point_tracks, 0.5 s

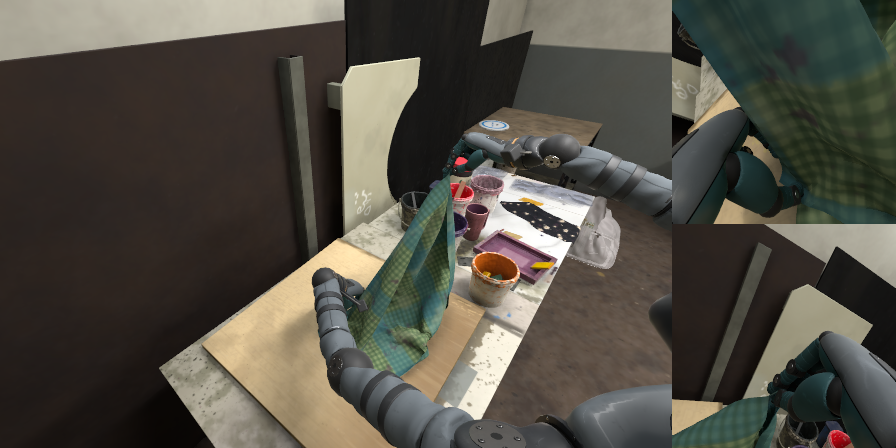R 266 -127 767, -44 47 76, -36 -87 33, 0, tips 15 42 124, 24 47 125, 5 48 125, -10 43 56, -22 42 51. L 42 254 960, -6 80 59, -65 42 -63, 36, tips 15 -23 124, 23 -73 125, 6 -74 125, -10 -40 66, -21 -39 60. Camera 803, -3 -81 -58
0: (490.1, 133.5, 0.676)
1: (450.9, 172.0, 0.764)
2: (446.8, 165.0, 0.771)
3: (0.015, 0.042, 0.124)
4: (0.024, 0.047, 0.125)
5: (0.005, 0.048, 0.125)
6: (-0.010, 0.043, 0.056)
7: (-0.022, 0.042, 0.051)
10: (353.0, 281.3, 0.889)
11: (343.2, 315.7, 0.942)
12: (355.2, 304.4, 0.978)
13: (0.015, -0.023, 0.124)
14: (0.023, -0.073, 0.125)
15: (0.006, -0.074, 0.125)
16: (-0.010, -0.040, 0.066)
17: (-0.021, -0.039, 0.060)

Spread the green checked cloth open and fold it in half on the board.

0: (490.1, 133.5, 0.676)
1: (450.8, 171.9, 0.764)
2: (446.8, 164.9, 0.771)
3: (0.017, 0.060, 0.117)
4: (0.021, 0.039, 0.121)
5: (0.005, 0.040, 0.121)
7: (-0.021, 0.041, 0.051)
10: (350.7, 282.3, 0.885)
11: (344.7, 314.3, 0.946)
12: (350.4, 308.9, 0.963)
13: (0.016, -0.041, 0.120)
14: (0.022, -0.061, 0.123)
15: (0.006, -0.063, 0.123)
16: (-0.010, -0.040, 0.060)
17: (-0.020, -0.040, 0.055)
